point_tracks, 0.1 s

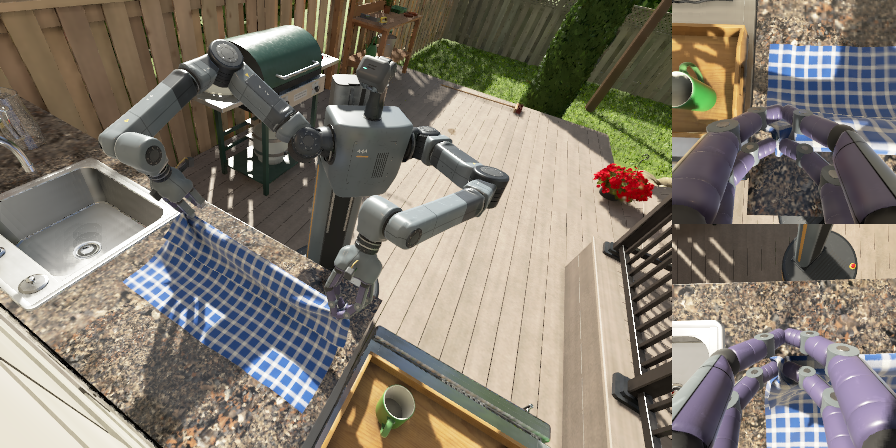R -452 -50 987, 4 46 89, 86 44 -27, 0, tips 22 -5 177, 22 8 178, -22 6 176, -22 -14 177. L 11 215 810, -34 88 33, -86 -43 27, 0, tips 22 4 177, 22 -8 177, -22 -17 175, -22 3 174. Camera 864, 14 -71 -69
0: (171.3, 185.3, 0.881)
1: (188.3, 205.7, 0.990)
2: (193.0, 208.5, 0.984)
3: (0.022, -0.005, 0.177)
4: (0.022, 0.008, 0.178)
5: (-0.022, 0.006, 0.176)
6: (-0.022, -0.014, 0.177)
10: (356.1, 267.6, 0.770)
11: (335.9, 304.6, 0.813)
12: (342.6, 308.6, 0.807)
13: (0.022, 0.004, 0.177)
14: (0.022, -0.008, 0.177)
15: (-0.022, -0.017, 0.175)
16: (-0.022, 0.003, 0.174)

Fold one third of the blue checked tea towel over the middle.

0: (179.7, 189.8, 0.914)
1: (196.5, 207.5, 1.025)
2: (201.0, 210.2, 1.020)
3: (0.022, 0.014, 0.167)
4: (0.022, -0.021, 0.162)
5: (-0.022, -0.019, 0.164)
6: (-0.022, 0.012, 0.164)
10: (359.1, 267.5, 0.807)
11: (339.6, 302.7, 0.851)
12: (346.0, 306.4, 0.845)
13: (0.022, -0.014, 0.167)
14: (0.022, 0.018, 0.163)
15: (-0.022, 0.003, 0.166)
16: (-0.022, -0.017, 0.164)
